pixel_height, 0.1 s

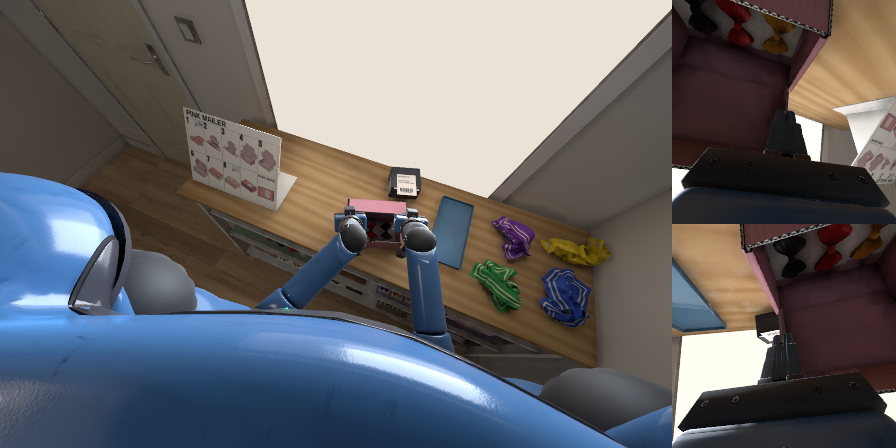R 232 727 421, 7 67 74, -99 -2 11, 2. L 43 728 430, 0 67 74, -100 3 -2, 2. Camera 874, 0 88 47, 100 0 0

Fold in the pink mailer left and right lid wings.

R402215142505500500498 L348213142504500500498
